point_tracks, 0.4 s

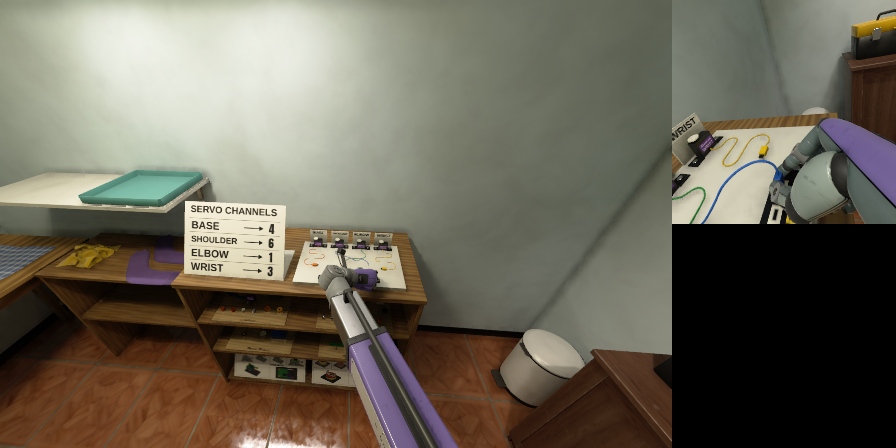R 120 188 902, 11 11 99, 99 11 -12, 0, tips 16 42 121, 17 63 122, 7 32 70, -8 28 64, -17 31 57. Base. Camera 705, 0 -84 -55
0: (366.7, 274.8, 0.783)
1: (363.3, 271.2, 0.903)
2: (368.5, 271.9, 0.901)
3: (0.016, 0.042, 0.121)
4: (0.017, 0.063, 0.122)
5: (0.007, 0.032, 0.070)
6: (-0.008, 0.028, 0.064)
7: (-0.017, 0.031, 0.057)
base: (0.000, 0.000, 0.000)

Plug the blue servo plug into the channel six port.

0: (366.3, 276.9, 0.788)
1: (362.9, 273.1, 0.908)
2: (368.0, 273.8, 0.906)
3: (0.016, 0.065, 0.108)
4: (0.021, 0.034, 0.111)
6: (-0.008, 0.029, 0.063)
7: (-0.016, 0.031, 0.058)
